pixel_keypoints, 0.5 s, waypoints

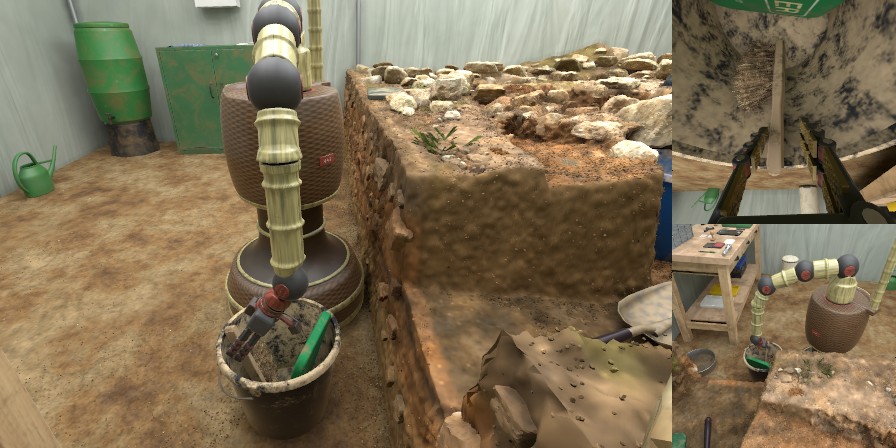R -251 318 968, -53 67 52, -20 49 -85, 50. Camera 955, -2 -89 -46

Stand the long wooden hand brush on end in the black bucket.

R430629480417650485405683476
